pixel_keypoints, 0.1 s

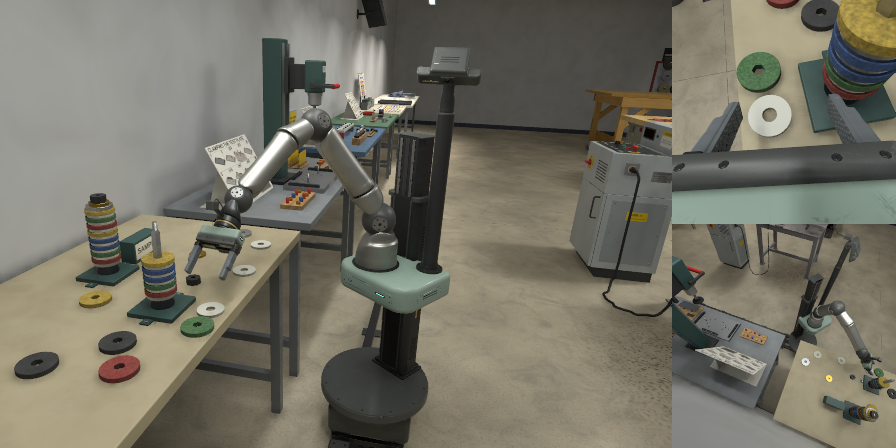R -326 119 1170, -27 84 -48, -95 -13 29, 88. Base. Camera 601, 3 -94 -33

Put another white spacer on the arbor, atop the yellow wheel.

R395523494396591497360580499 B500500500
